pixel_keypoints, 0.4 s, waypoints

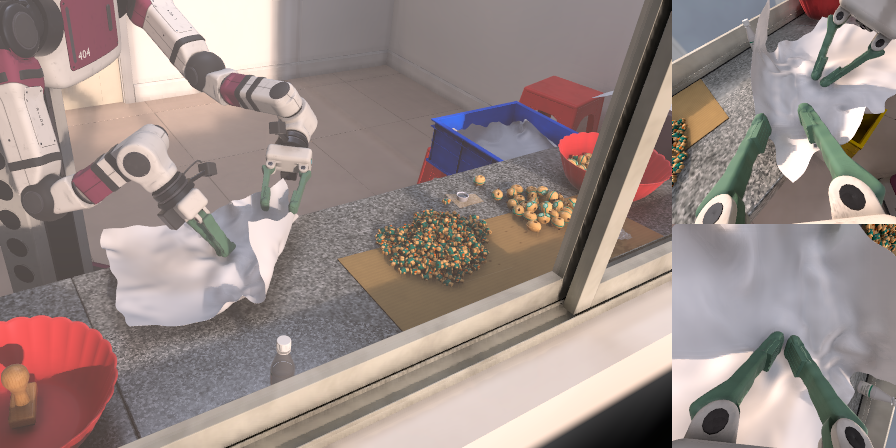R -198 40 1103, 56 72 42, 56 3 -82, 4. L -105 -40 1170, -13 84 -53, -99 -12 5, 36. Camera 1433, 8 -83 -56

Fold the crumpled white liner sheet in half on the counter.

R343460501385533503392535499 L452413511429485511457490513
